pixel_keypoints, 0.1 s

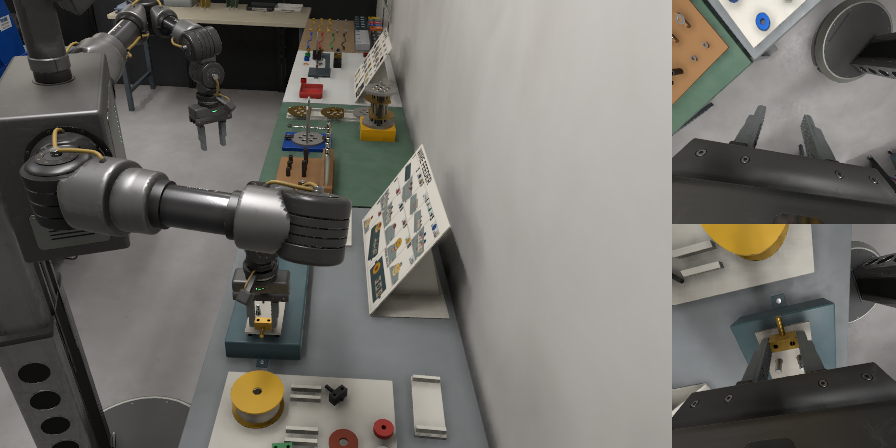R -153 203 1088, -4 84 55, -100 -4 -1, 36. L -359 -236 1516, -4 84 54, -77 32 -55, 50. Camera 1705, 4 -84 -54

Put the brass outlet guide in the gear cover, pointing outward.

R425575500443643500411641500 L374320500
